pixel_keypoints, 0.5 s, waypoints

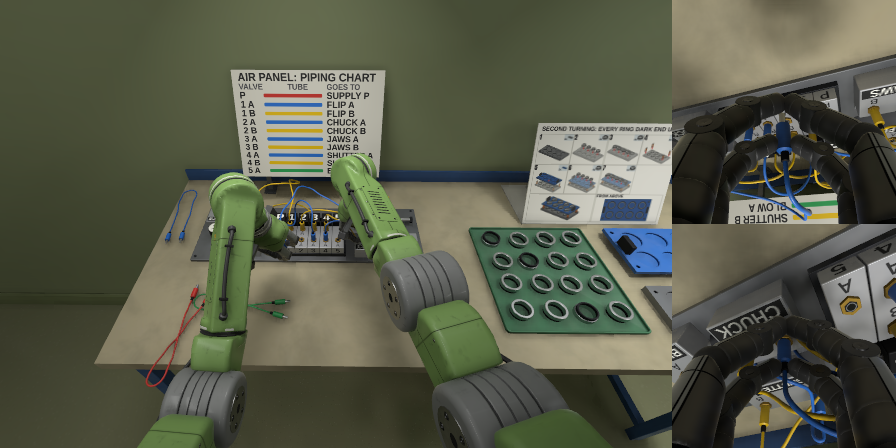R 64 26 892, 11 51 85, -91 -30 30, 0, tips 19 -4 147, 18 8 148, -18 10 147, -18 -9 147. L -131 57 769, 13 38 92, -94 -25 24, 0, tips 18 6 146, 18 -6 146, -18 -12 146, -18 13 146. Base. Head 0 46. Camera 739, 0 -70 -72

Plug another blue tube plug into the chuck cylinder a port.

R520475499526514498519510498t500522487i500468480m500470483r500530482 L427507500439532501448537499t500497498i500505498m500507498r500493497 B500500500
